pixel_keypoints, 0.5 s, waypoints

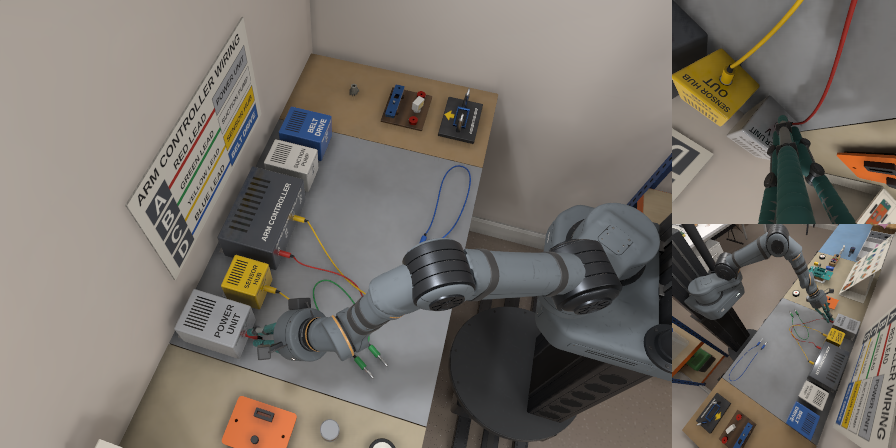R -171 244 1145, -63 17 76, 70 55 46, 16. Camera 1963, -1 -51 -86

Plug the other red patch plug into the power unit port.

R452664502416660502426668499
